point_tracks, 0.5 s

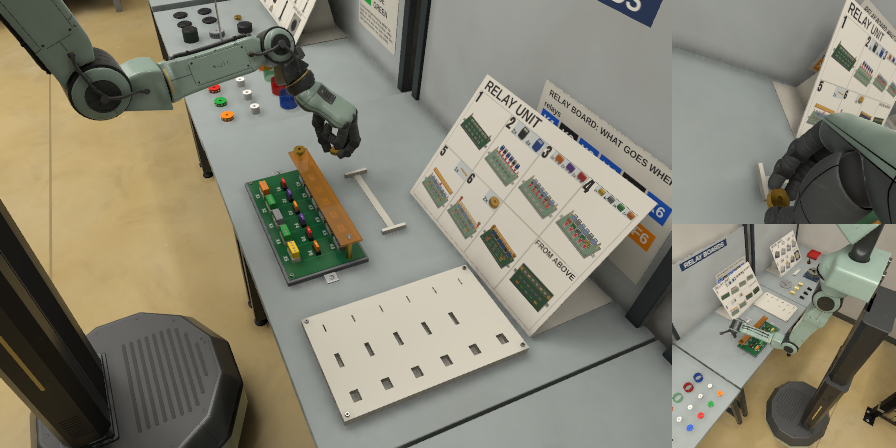R -1 -175 1177, 0 71 71, 95 22 -22, 16, tips 19 37 149, 32 72 150, 8 73 150, -14 52 68. Base. Camera 784, -1 -71 -71
0: (334.6, 99.8, 1.092)
1: (327.0, 144.5, 1.181)
2: (342.1, 147.6, 1.173)
3: (0.019, 0.037, 0.149)
4: (0.032, 0.072, 0.150)
5: (0.008, 0.073, 0.150)
6: (-0.014, 0.052, 0.068)
base: (0.000, 0.000, 0.000)

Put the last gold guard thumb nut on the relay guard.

0: (336.0, 105.0, 1.051)
1: (331.2, 152.7, 1.136)
2: (340.9, 152.4, 1.136)
3: (0.021, 0.054, 0.143)
4: (0.030, 0.063, 0.147)
5: (0.008, 0.065, 0.147)
